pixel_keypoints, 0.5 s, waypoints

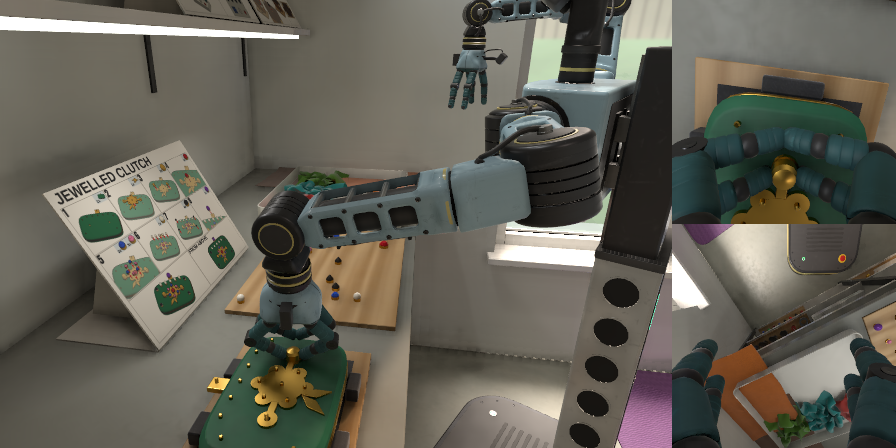R 362 -335 1272, 0 93 36, -62 28 -73, 112, tips 19 -66 131, 19 66 131, -19 66 131, -19 -66 131. L -60 189 687, 1 85 52, 100 2 -5, 0, tips 19 6 107, 19 -5 107, -19 -16 108, -19 16 108. Base. Camera 476, 0 -93 -36

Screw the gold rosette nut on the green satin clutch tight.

R635247500640313500620320500 L454594501473690500444688502t500515502i500484502m500494500r500505500 B500500500
